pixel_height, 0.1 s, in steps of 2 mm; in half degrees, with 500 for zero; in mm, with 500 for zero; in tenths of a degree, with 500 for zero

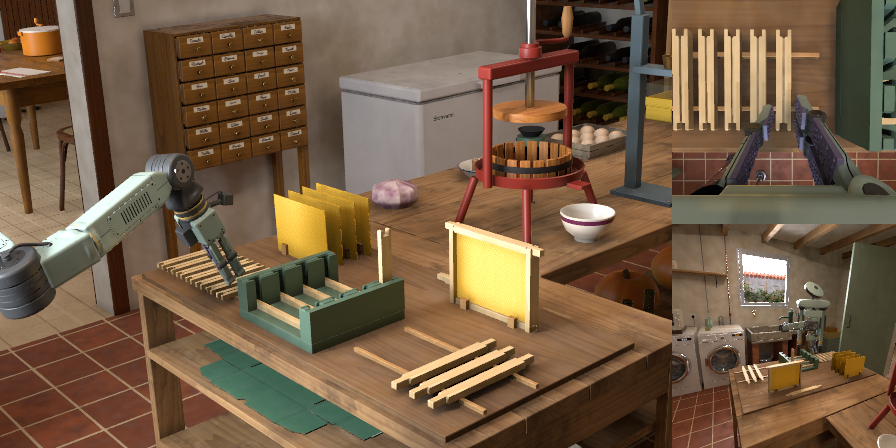R -251 685 1825, 33 91 26, 62 -1 -78, 27. Base. Camera 1583, -2 31 95, 100 5 0

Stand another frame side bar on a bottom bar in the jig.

R226271446500500500500 B500500500
